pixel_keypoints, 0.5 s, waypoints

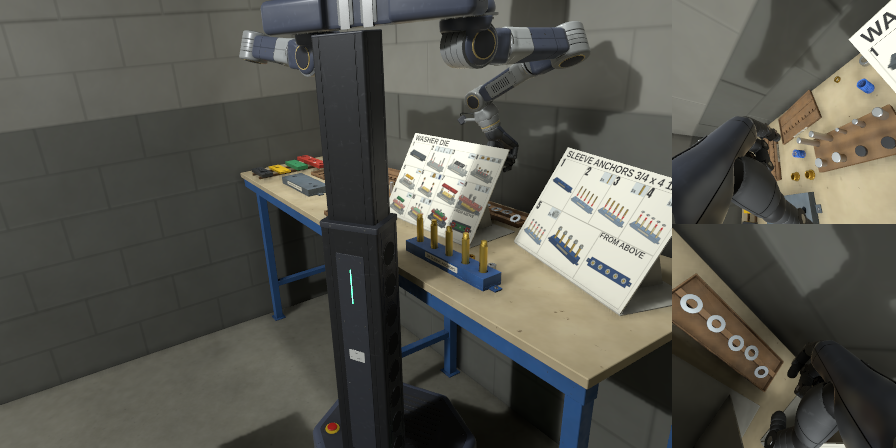R 512 -165 1520, -10 99 -8, 88 12 45, 27, tips 16 18 107, 16 76 107, 7 44 74, -10 40 66, -22 39 59. L 85 -361 1732, -19 81 56, -66 32 -68, 72, tips 15 12 123, 15 -105 124, 6 -44 75, -10 -40 66, -21 -39 59. Base. Camera 595, -8 -93 -35

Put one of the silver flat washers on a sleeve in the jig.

R652373519647422504651430521t500500500m500500500r500499499l500500500 L530302500513354498531346502t500500500i500500500m500500500r500500500l500500500 B500500500
